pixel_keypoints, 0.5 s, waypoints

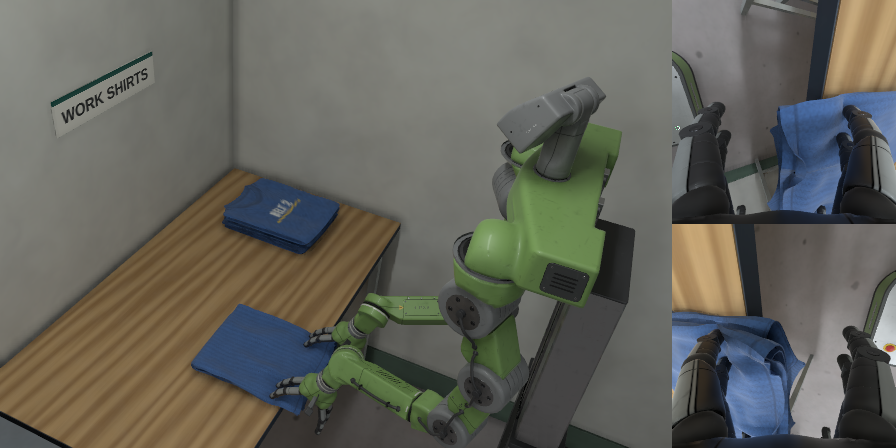R -15 373 1868, -47 60 65, 79 62 1, 126, tips 18 -74 147, 18 74 147, -18 74 146, -18 -74 147. L -96 478 1715, -48 59 65, -78 -62 -1, 126, tips 19 74 147, 18 -74 147, -18 -74 147, -18 75 147. Base. Camera 2195, 9 -80 -59

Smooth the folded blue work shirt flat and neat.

R515663497476670498513715498t500503501i500499500m500500500r500505502 L485740497442743497484796498t500497501i500500500m500500500r500492502 B500500500
